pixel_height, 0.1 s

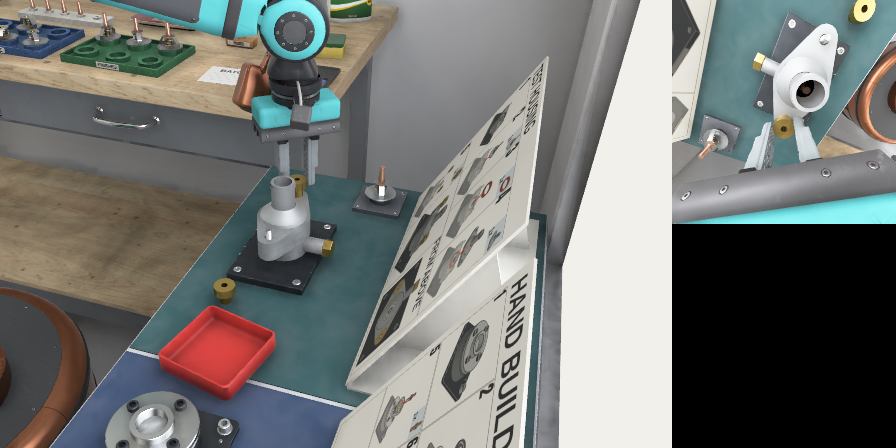R -44 470 785, 0 100 0, -94 0 -35, 26. Camera 569, 1 57 82, 100 -3 0

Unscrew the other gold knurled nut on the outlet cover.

R297177096500423500475
